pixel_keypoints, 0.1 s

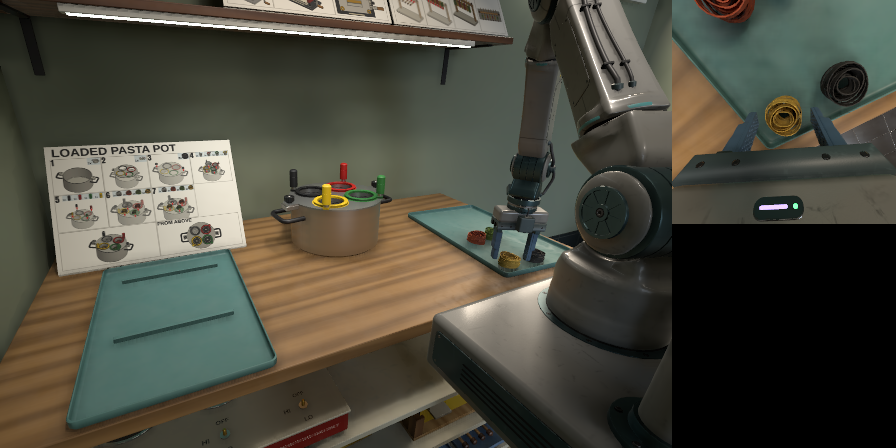R 437 75 881, -2 93 38, 100 5 -6, 68. Base. Camera 1308, 2 -92 -38

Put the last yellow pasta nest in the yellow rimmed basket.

R684476499663543498682545500 B500500500
